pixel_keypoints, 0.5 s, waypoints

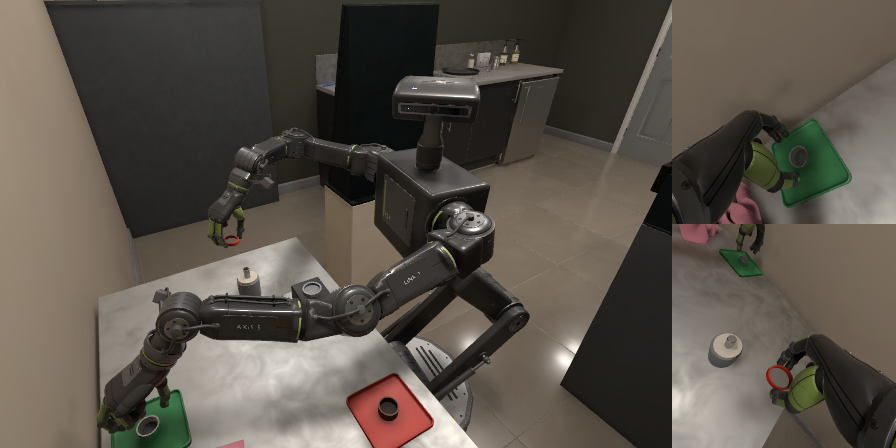R -295 42 1027, 1 85 53, -68 40 -62, 35, tips 15 22 124, 24 71 125, 6 72 125, -10 41 64, -21 40 58. L -350 339 662, 0 85 52, 85 -27 44, 54, tips 15 -12 125, 24 -81 125, 6 -81 125, -10 -40 66, -21 -39 60. Base. Camera 1523, -1 -85 -53

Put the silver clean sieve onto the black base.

R388465500402516497388526503t500502500i500499500m501499500r500500499l500500500 L292731524327781515296803530t500488500i500512500m500512500r500500500l501500500 B500500500
